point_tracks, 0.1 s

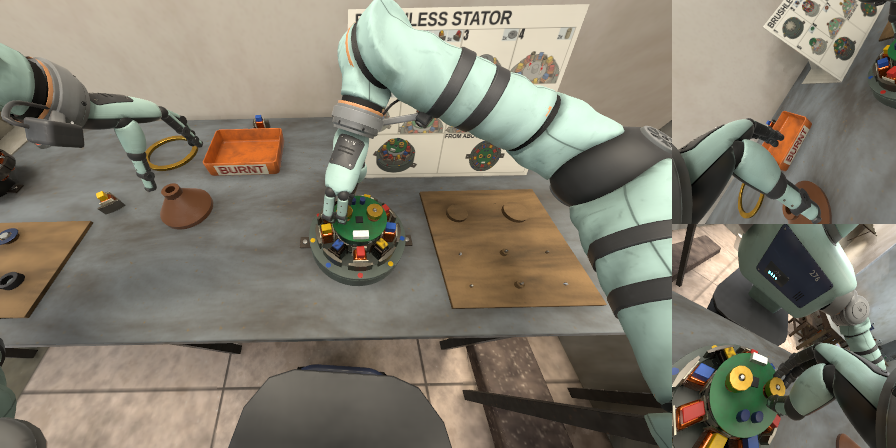R 12 -23 355, -1 55 84, -46 74 -49, 17, tips 11 24 104, 20 54 105, 5 53 105. L -243 -94 338, 2 55 84, -31 80 -52, 81, tips 13 10 103, 18 -89 104, 3 -90 105. Base. Head 3 41. Camera 1232, -1 -54 -84
0: (347.0, 144.8, 0.255)
1: (348.1, 200.4, 0.364)
2: (337.5, 217.3, 0.346)
3: (0.011, 0.024, 0.104)
4: (0.020, 0.054, 0.105)
5: (0.005, 0.053, 0.105)
10: (102.5, 71.2, 0.237)
11: (148.0, 184.0, 0.312)
12: (194.1, 139.8, 0.364)
13: (0.013, 0.010, 0.103)
14: (0.018, -0.089, 0.104)
15: (0.003, -0.090, 0.105)
base: (0.000, 0.000, 0.000)
head: (0.059, 0.721)

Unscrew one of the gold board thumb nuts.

0: (347.3, 145.4, 0.255)
1: (347.0, 203.4, 0.361)
2: (340.3, 214.0, 0.350)
3: (0.012, 0.026, 0.104)
4: (0.020, 0.053, 0.105)
5: (0.005, 0.052, 0.105)
10: (102.8, 71.1, 0.237)
11: (148.2, 183.9, 0.312)
12: (194.2, 139.7, 0.364)
head: (0.059, 0.722)
